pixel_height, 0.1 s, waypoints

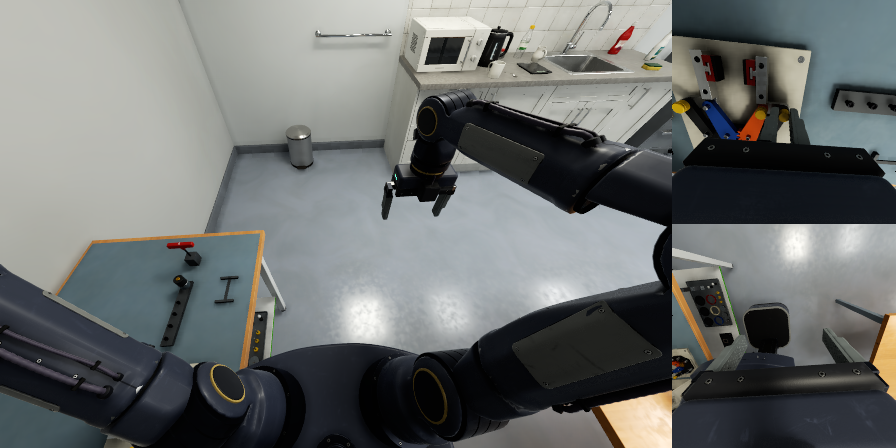R 173 405 362, 0 100 0, 100 0 8, 110. L -475 730 75, 0 100 0, -8 0 100, 15. Base. Camera 775, 0 78 63, 100 0 0

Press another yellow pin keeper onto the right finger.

R410211370500500500500 L155376037500500500485 B500500500
